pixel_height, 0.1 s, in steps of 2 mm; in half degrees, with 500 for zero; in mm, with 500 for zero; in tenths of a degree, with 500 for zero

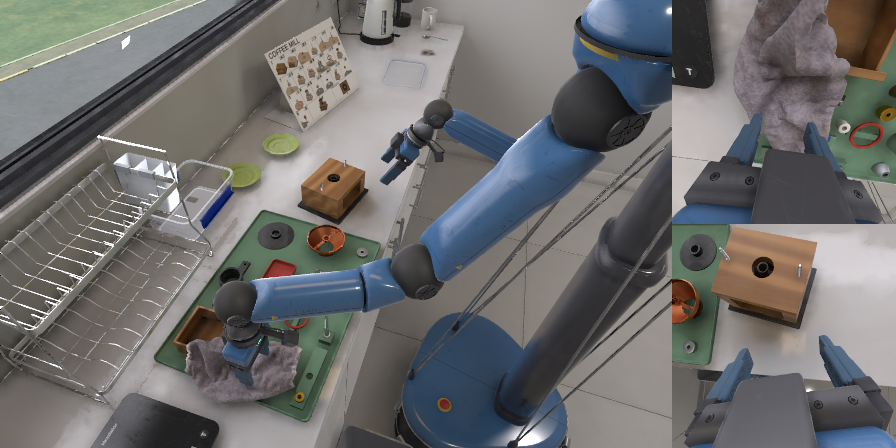R 155 765 977, -52 85 6, 11 0 99, 94. L -162 818 394, 0 100 0, 34 0 94, 60. Base. Camera 1737, 1 71 70, 100 -1 0

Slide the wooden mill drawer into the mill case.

L255367451500500500500
